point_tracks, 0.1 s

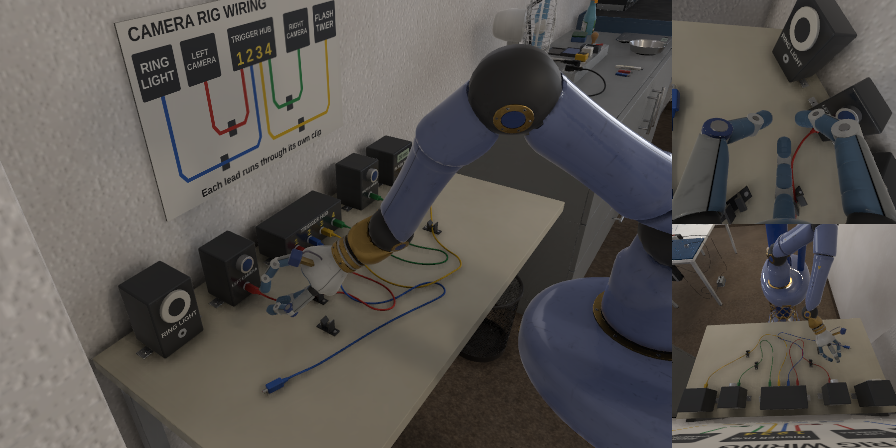R -109 133 913, -79 50 35, -2 -59 81, 31, tips 0 -24 146, 20 12 146, -21 12 147. Base. Camera 1456, -5 -84 -54
0: (327.0, 265.6, 0.871)
1: (273.0, 307.7, 0.892)
2: (275.2, 287.3, 0.934)
3: (0.000, -0.024, 0.146)
4: (0.020, 0.012, 0.146)
5: (-0.021, 0.012, 0.147)
base: (0.000, 0.000, 0.000)

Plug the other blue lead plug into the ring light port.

0: (327.5, 268.0, 0.856)
1: (279.2, 320.8, 0.867)
2: (273.4, 298.5, 0.904)
